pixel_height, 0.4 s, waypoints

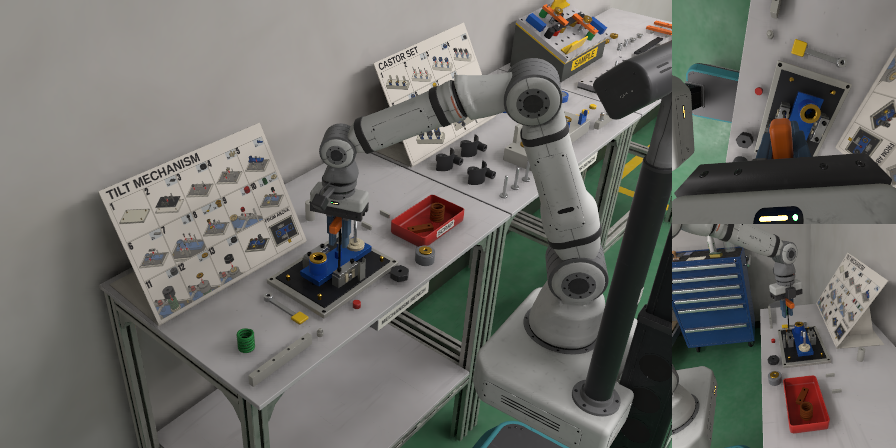R 5 943 1306, 0 100 0, -93 0 36, 17. Camera 1081, 0 57 82, 100 0 0

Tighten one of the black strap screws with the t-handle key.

R337238136500610500483
